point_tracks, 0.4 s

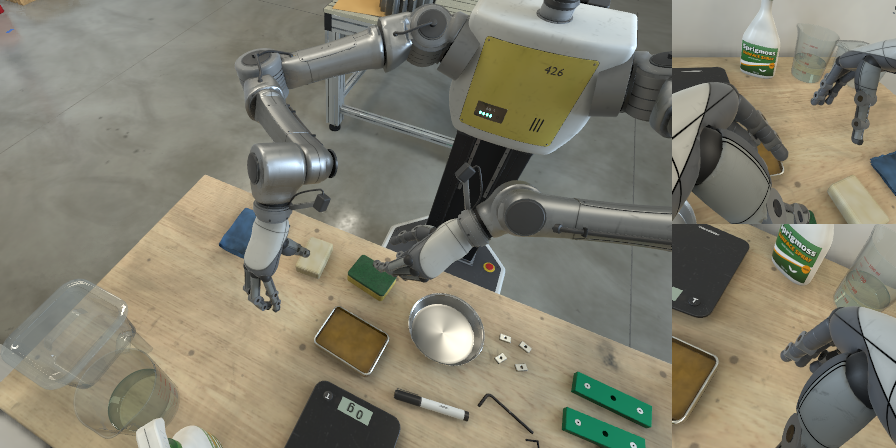R -90 107 719, 27 53 80, -55 77 -32, 104, tips 9 -10 133, 25 108 136, 7 113 135, -11 113 131. L 97 52 698, -57 8 82, 55 -70 45, 28, tips 14 -20 134, 16 -81 135, 7 -47 80, -11 -44 71. Camera 759, 1 -60 -80
0: (261.9, 248.6, 0.623)
1: (307.0, 252.8, 0.739)
2: (269.1, 305.3, 0.699)
3: (0.009, -0.010, 0.133)
4: (0.025, 0.108, 0.136)
5: (0.007, 0.113, 0.135)
6: (-0.011, 0.113, 0.131)
10: (437.9, 249.7, 0.600)
11: (393.1, 241.4, 0.709)
12: (380.6, 260.3, 0.687)
13: (0.014, -0.020, 0.134)
14: (0.016, -0.081, 0.135)
15: (0.007, -0.047, 0.080)
16: (-0.011, -0.044, 0.071)

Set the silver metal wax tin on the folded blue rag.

0: (323.6, 276.5, 0.595)
1: (348.2, 280.6, 0.720)
2: (311.2, 334.3, 0.665)
3: (0.009, -0.010, 0.134)
4: (0.025, 0.113, 0.134)
5: (0.007, 0.112, 0.135)
6: (-0.011, 0.113, 0.132)
10: (503.9, 264.8, 0.568)
11: (447.4, 256.4, 0.679)
12: (435.9, 276.2, 0.656)
13: (0.013, -0.019, 0.135)
16: (-0.011, -0.043, 0.071)
